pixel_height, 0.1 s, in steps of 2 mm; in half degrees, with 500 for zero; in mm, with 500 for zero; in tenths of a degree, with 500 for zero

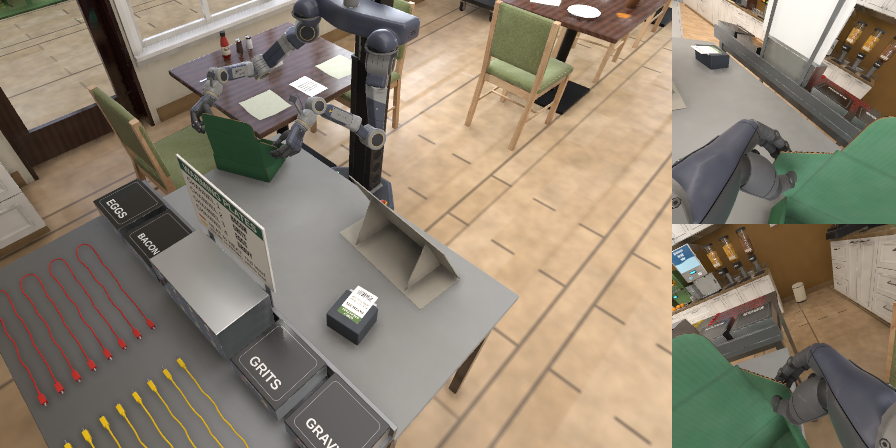R -521 1068 1464, 34 57 -75, -93 7 -37, 13, tips 15 32 124, 24 58 125, 6 61 126, -10 40 66, -22 39 60. L -238 1071 1330, -83 54 -10, -17 -10 98, 15, tips 15 -32 124, 24 -63 125, 6 -61 125, -10 -40 66, -22 -39 60. Base. Camera 2035, 0 75 67, 100 0 0

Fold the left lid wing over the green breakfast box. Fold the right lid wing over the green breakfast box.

R205128484500500500492t500504500i500496500m500495500r500500500l500500500 L272150482500500500492t500496500i500504500m500505500r500500500l500500499 B500500500
